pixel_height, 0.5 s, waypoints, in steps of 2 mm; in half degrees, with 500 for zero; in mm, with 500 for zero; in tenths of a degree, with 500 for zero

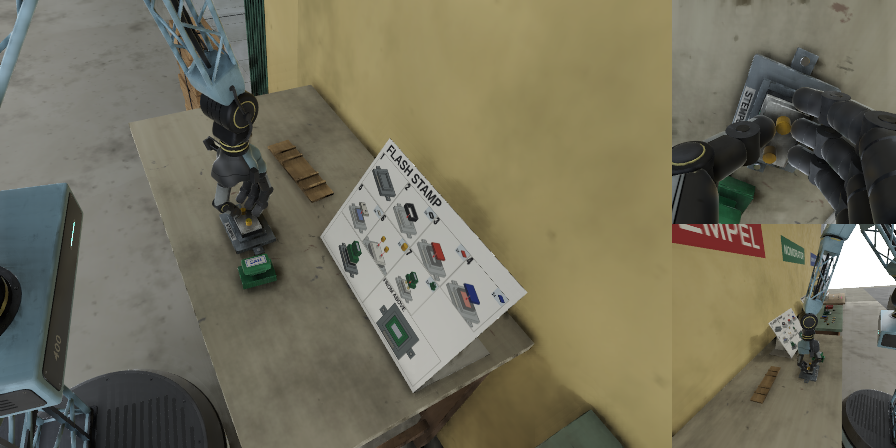R -167 751 706, 0 100 0, 67 0 74, 13, tips 0 -20 175, 30 16 177, 0 16 177, -30 15 177. Base. Camera 1616, 6 75 66, 100 -8 0

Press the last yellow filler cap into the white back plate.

R242204434500500500491t500505500i500498500m500497500r500499500
